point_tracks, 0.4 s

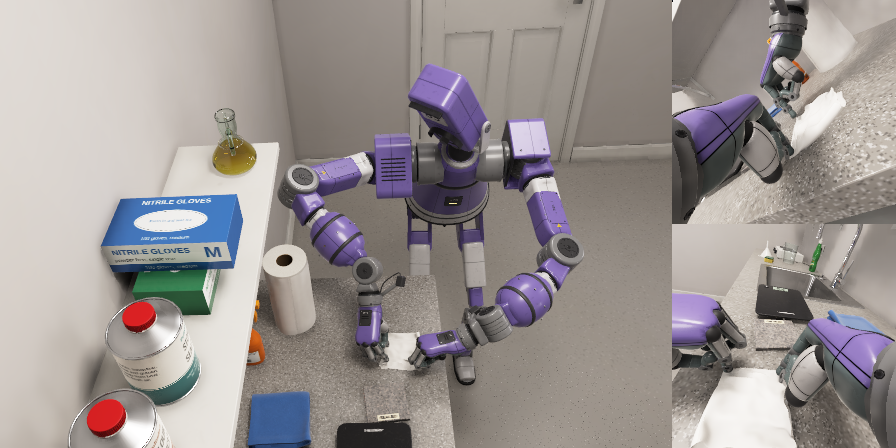R 123 333 1561, 38 81 46, -40 59 -70, 0, tips 21 44 80, 17 49 125, 6 44 74, -10 41 67. L 201 354 1548, -39 78 48, 91 25 33, 0, tips 21 -44 80, 19 -40 121, 6 -44 74, -10 -40 66. Camera 1342, -7 -73 -68
0: (367.1, 320.7, 1.506)
1: (385.5, 353.0, 1.568)
2: (382.7, 358.9, 1.554)
3: (0.021, 0.044, 0.080)
4: (0.017, 0.049, 0.125)
5: (0.006, 0.044, 0.074)
6: (-0.010, 0.041, 0.067)
10: (438.7, 331.8, 1.490)
11: (419.6, 366.4, 1.551)
12: (412.6, 365.0, 1.545)
13: (0.021, -0.044, 0.080)
14: (0.019, -0.040, 0.121)
15: (0.006, -0.044, 0.074)
16: (-0.010, -0.040, 0.066)

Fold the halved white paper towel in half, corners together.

0: (366.8, 318.3, 1.499)
1: (385.3, 350.8, 1.560)
2: (382.5, 356.7, 1.546)
4: (0.017, 0.048, 0.125)
5: (0.006, 0.043, 0.074)
6: (-0.010, 0.040, 0.067)
10: (438.6, 332.1, 1.491)
11: (419.5, 366.6, 1.552)
12: (412.5, 365.2, 1.546)
13: (0.022, -0.044, 0.080)
14: (0.019, -0.037, 0.120)
15: (0.006, -0.043, 0.075)
